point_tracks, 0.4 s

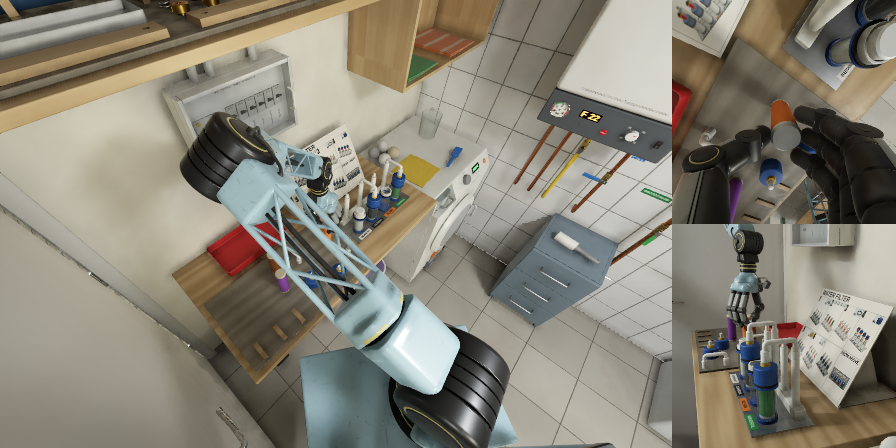R -40 -3 1132, 9 63 77, 97 11 -19, 34, tips 0 -27 175, 30 20 177, 0 30 179, -30 20 177. Camera 1044, 0 -62 -78
0: (320.9, 201.1, 1.039)
1: (318.1, 221.5, 1.137)
2: (331.4, 222.9, 1.126)
3: (0.000, -0.027, 0.175)
4: (0.030, 0.020, 0.177)
5: (0.000, 0.030, 0.179)
6: (-0.030, 0.020, 0.177)

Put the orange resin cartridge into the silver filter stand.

0: (332.7, 178.5, 1.001)
1: (330.5, 201.7, 1.098)
2: (340.6, 202.6, 1.090)
3: (0.000, -0.020, 0.172)
4: (0.030, 0.019, 0.177)
5: (0.000, 0.017, 0.176)
6: (-0.030, 0.019, 0.177)
